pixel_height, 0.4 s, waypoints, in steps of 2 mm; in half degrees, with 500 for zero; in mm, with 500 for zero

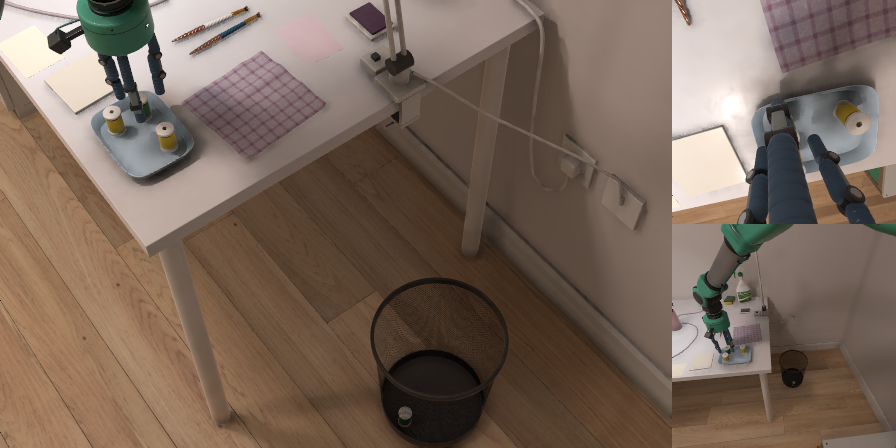R -345 1139 1051, 0 100 0, 92 0 -38, 56. Camera 1935, -3 82 58, 100 3 0

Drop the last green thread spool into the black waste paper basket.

R139100394500500500500
